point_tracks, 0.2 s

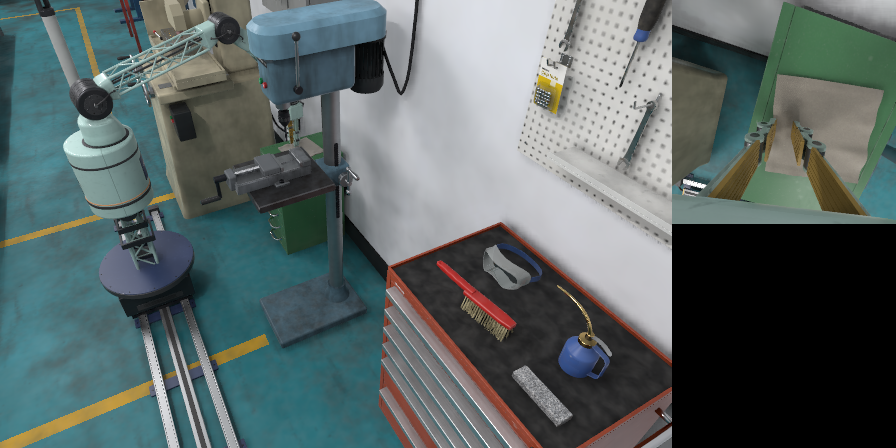R -241 -480 2714, 2 76 64, 59 51 -63, 31. Base. Camera 1405, -2 -76 -65
0: (291.5, 121.0, 2.636)
1: (290.9, 138.1, 2.730)
2: (295.6, 141.6, 2.698)
base: (0.000, 0.000, 0.000)

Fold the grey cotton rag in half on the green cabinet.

0: (291.3, 121.5, 2.638)
1: (290.8, 138.7, 2.730)
2: (295.2, 142.0, 2.700)
